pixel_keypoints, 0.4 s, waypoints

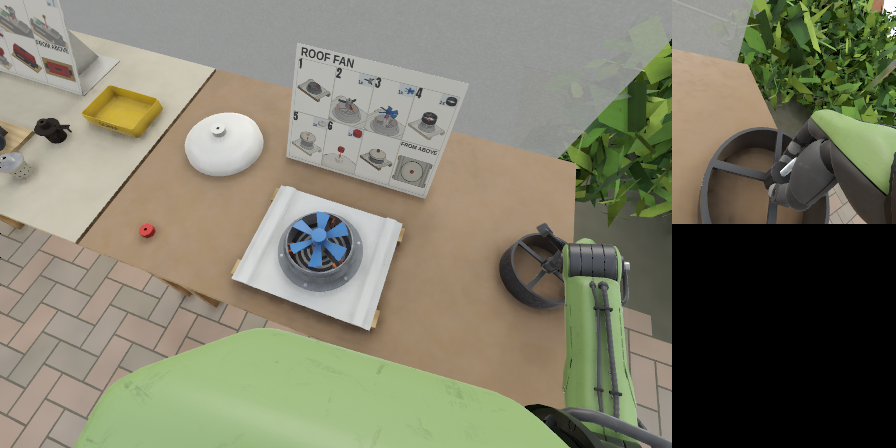R 490 88 726, -3 39 92, 90 -38 19, 13, tips 15 26 124, 16 66 125, 6 44 67, -10 41 59. Base. Camera 767, 0 -46 -89

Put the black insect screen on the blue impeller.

R763526478716557483724551480t502519494i502481493m500500497r500501498 B500500499
